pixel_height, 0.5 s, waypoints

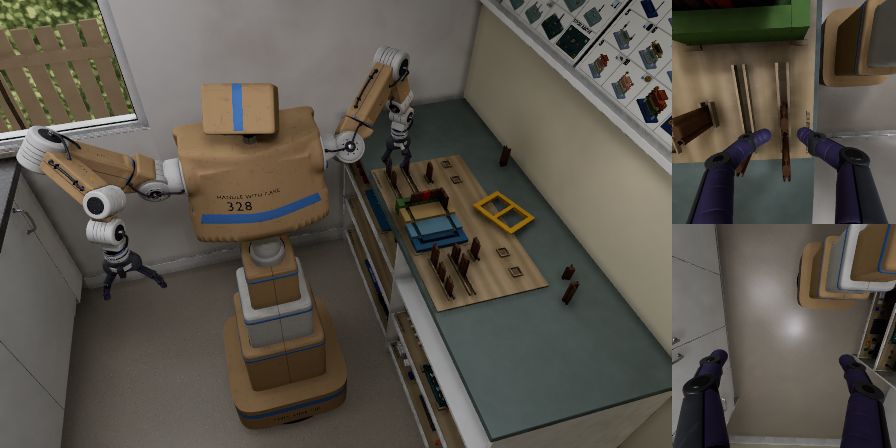R -551 1121 822, 0 100 0, 96 0 26, 126, tips 0 -74 146, 0 74 147. L 223 1271 1517, 0 100 0, -97 0 -25, 29, tips 0 23 145, 0 -23 146. Base. Camera 1390, 0 72 69, 100 1 0

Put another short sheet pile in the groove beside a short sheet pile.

R134289269 L393173074500500500500t500499500i500501500 B500500500
